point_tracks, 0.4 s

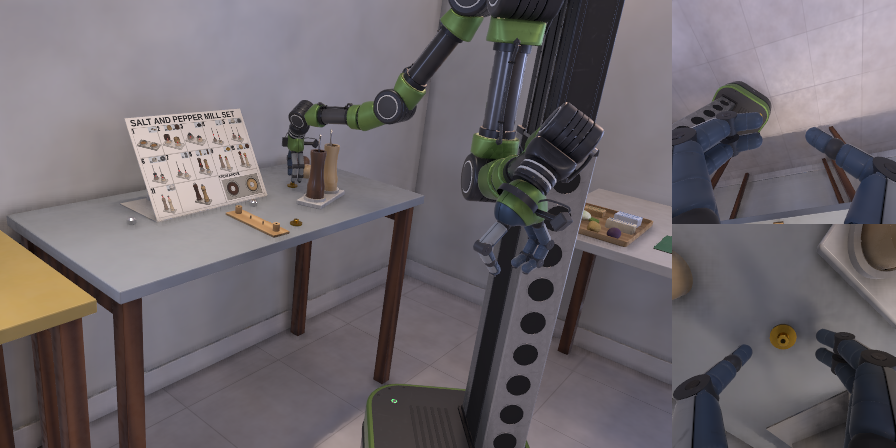R -150 -174 2052, -9 94 34, 32 35 -88, 70, tips 0 -45 146, 12 43 146, -12 43 147. L 276 78 937, -9 93 35, -87 10 -48, 42, tips 0 30 129, 12 -29 131, -12 -29 131. Base. Camera 605, 9 -93 -35
0: (294.4, 140.1, 2.011)
1: (289.1, 170.3, 2.091)
2: (295.6, 177.2, 2.012)
3: (0.000, -0.045, 0.146)
4: (0.012, 0.043, 0.146)
5: (-0.012, 0.043, 0.147)
10: (521.4, 200.9, 0.895)
11: (492.2, 274.2, 0.922)
12: (520.2, 269.0, 0.952)
13: (0.000, 0.030, 0.129)
14: (0.012, -0.029, 0.131)
15: (-0.012, -0.029, 0.131)
base: (0.000, 0.000, 0.000)

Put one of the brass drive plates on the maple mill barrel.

0: (294.0, 144.7, 2.017)
1: (289.5, 175.5, 2.087)
2: (294.3, 180.8, 2.028)
3: (0.000, -0.033, 0.146)
4: (0.012, 0.030, 0.146)
5: (-0.012, 0.030, 0.147)
10: (521.6, 200.9, 0.895)
11: (492.3, 274.2, 0.922)
12: (520.3, 268.9, 0.952)
15: (-0.012, -0.028, 0.131)
